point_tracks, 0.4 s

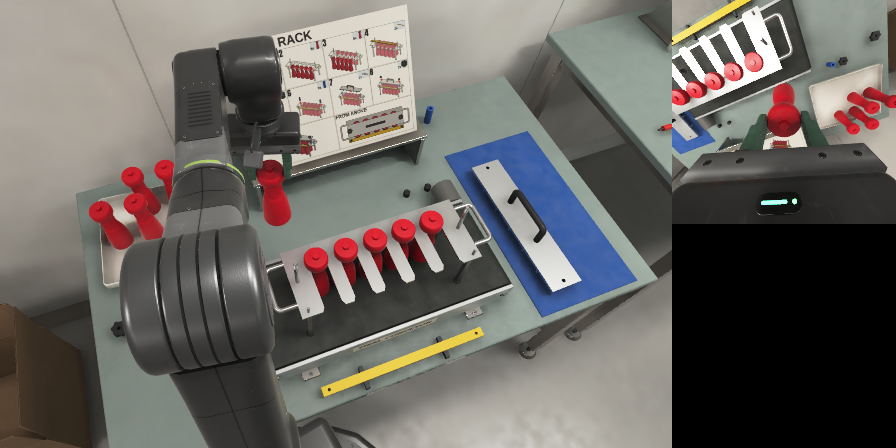R -112 -90 829, -2 50 87, -100 4 -4, 48. Base. Camera 1082, 1 -50 -87
0: (261.0, 122.3, 0.725)
1: (288.9, 169.5, 0.830)
2: (249.0, 170.9, 0.827)
base: (0.000, 0.000, 0.000)

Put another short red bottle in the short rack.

0: (319.7, 141.0, 0.707)
1: (337.7, 188.5, 0.811)
2: (303.1, 186.7, 0.811)
